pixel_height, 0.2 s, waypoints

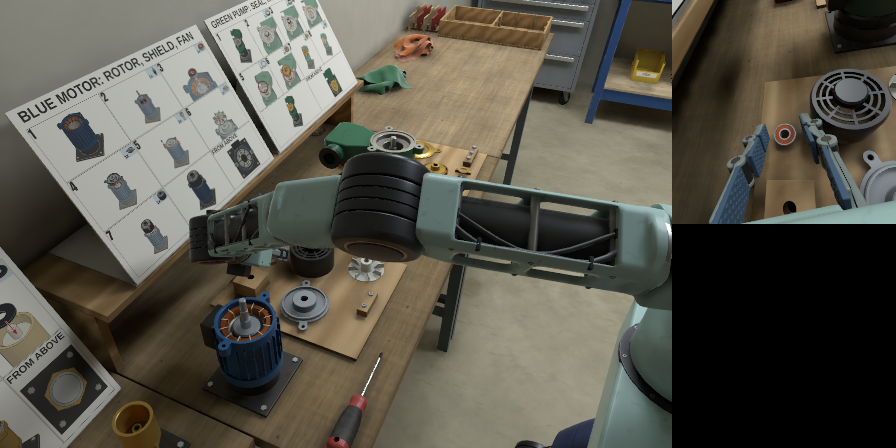R -139 690 802, 17 69 70, 97 0 -24, 46. Camera 719, 0 61 79, 100 1 0

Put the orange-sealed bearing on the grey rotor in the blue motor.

R267253025500498500460
